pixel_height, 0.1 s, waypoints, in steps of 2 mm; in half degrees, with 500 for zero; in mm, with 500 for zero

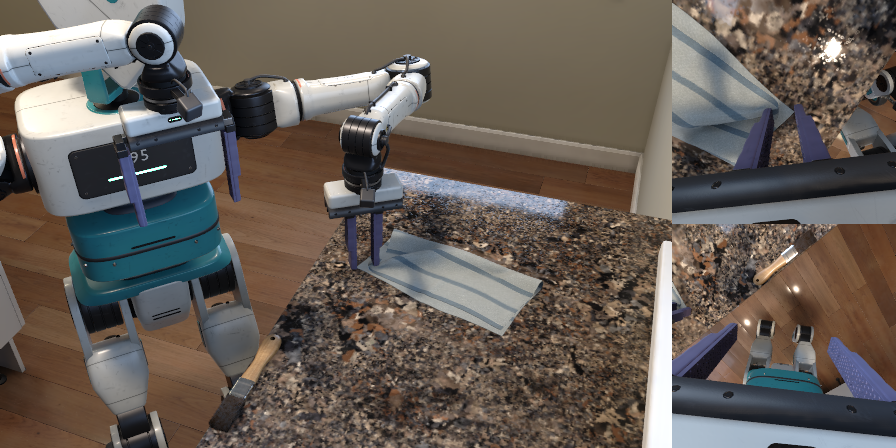R -238 621 882, 0 100 0, -92 0 -39, 128. L 20 872 1046, 0 100 0, -98 0 -21, 30. Camera 1803, -2 60 80, 100 4 0

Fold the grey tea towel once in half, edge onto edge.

R188202591 L355261463500499500500
